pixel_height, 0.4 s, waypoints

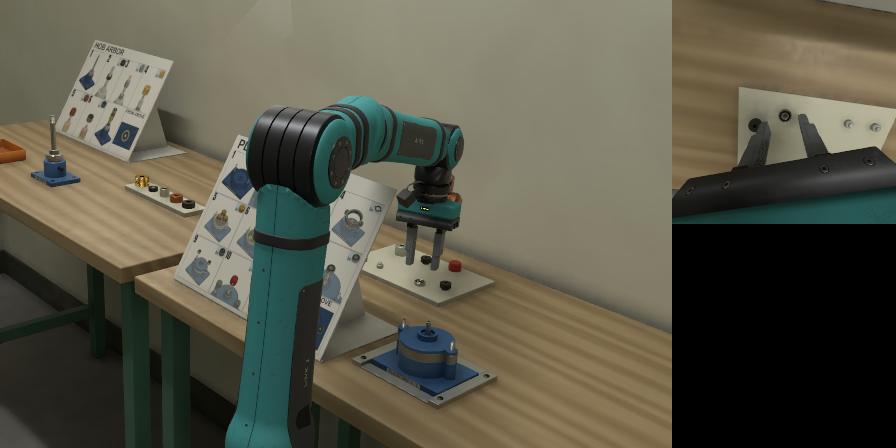R 197 637 1623, -4 99 -9, -90 0 44, 40. Base. Camera 696, 2 33 94, 100 -5 0

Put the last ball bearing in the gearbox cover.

R420271035500500500496 B500500500
